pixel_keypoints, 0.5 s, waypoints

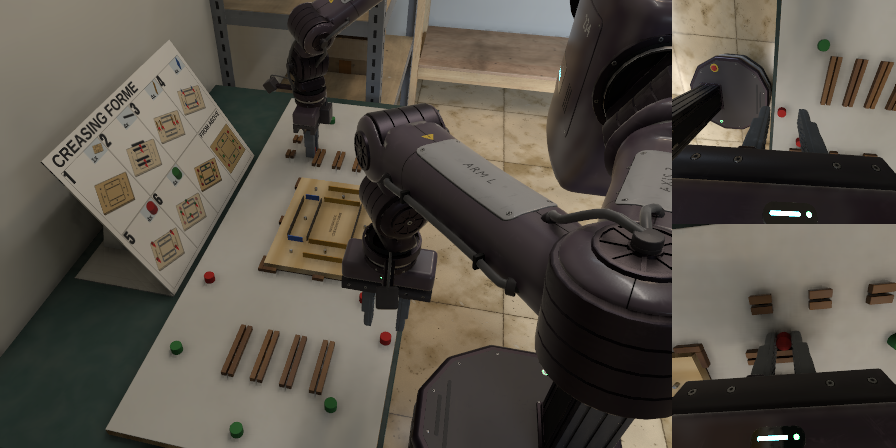R -53 -169 1223, 1 74 68, 23 -66 72, 17. L 66 127 741, 0 74 68, -98 -15 16, 32. Base. Camera 733, 0 -73 -68

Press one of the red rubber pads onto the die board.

R473302487474379493476372483 L553546500 B500500500
